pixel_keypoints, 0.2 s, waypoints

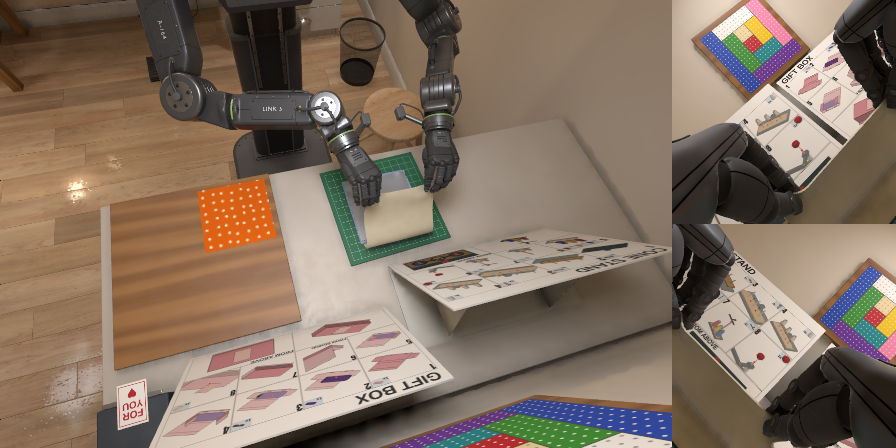R 79 -52 735, 23 78 58, 45 44 -77, 0, tips 14 33 106, 19 41 105, 2 38 106, -10 38 102, -23 39 92. L 200 -81 755, -5 84 54, -4 -54 84, 0, tips 12 -33 105, 16 -41 105, 3 -43 107, -11 -39 102, -23 -40 92. Base. Camera 1633, 6 -40 -91

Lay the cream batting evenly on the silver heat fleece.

R522382531531455526536459526t500517494i497492497m501496498r500500500l500500500 L596360531584435530587443523t502483494i501510497m500507497r500500500l500499500 B500500500
